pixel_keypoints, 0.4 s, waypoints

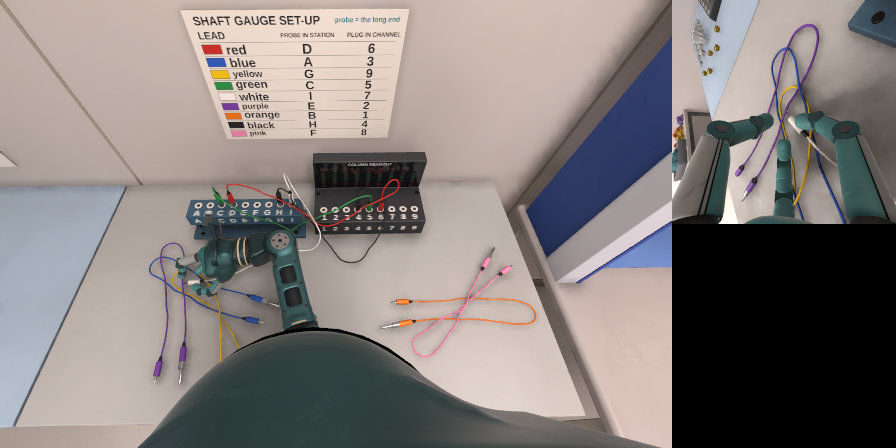R -336 124 740, -76 43 49, 64 37 67, 31, tips 0 -23 153, 21 12 152, -20 12 152. Base. Camera 1585, 0 -56 -83

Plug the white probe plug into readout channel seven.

R380554524343577527361585519t500500500i500500500m500501500 B500500500
